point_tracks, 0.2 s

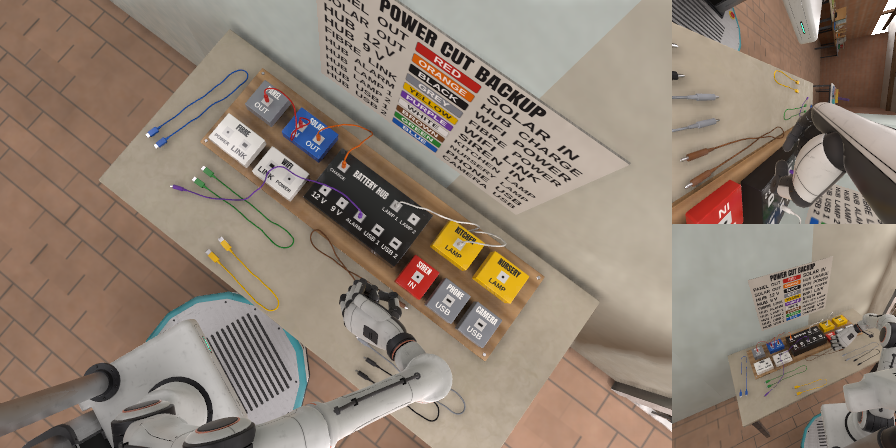R 91 160 1144, 19 -54 82, -98 -13 14, 9, tips 24 45 155, 25 88 157, 9 62 105, -14 57 94, -30 56 84. Base. Camera 1277, 0 -15 -99
0: (365.4, 323.7, 1.046)
1: (377.9, 289.3, 1.142)
2: (366.3, 287.6, 1.146)
3: (0.024, 0.045, 0.155)
4: (0.025, 0.088, 0.157)
5: (0.009, 0.062, 0.105)
6: (-0.014, 0.057, 0.094)
7: (-0.030, 0.056, 0.084)
base: (0.000, 0.000, 0.000)

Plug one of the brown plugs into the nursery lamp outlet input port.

0: (371.4, 325.3, 1.040)
1: (381.4, 293.9, 1.143)
2: (369.9, 293.4, 1.147)
3: (0.024, 0.046, 0.155)
5: (0.009, 0.061, 0.105)
